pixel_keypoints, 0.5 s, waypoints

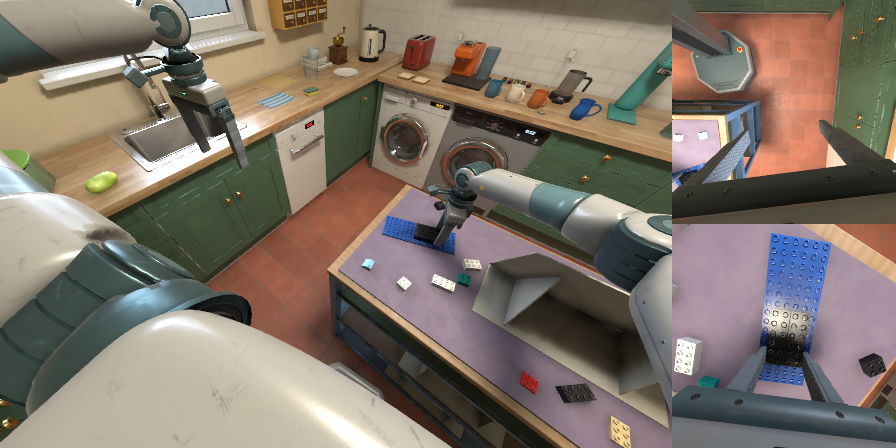R 365 39 794, 0 64 77, 35 -72 60, 62. L -288 -177 571, 0 63 77, -86 -39 32, 128. Base. Camera 1535, 0 -63 -77

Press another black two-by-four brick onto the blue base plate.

R614483509600528512601505503 L366322504369382503409407504 B500500500
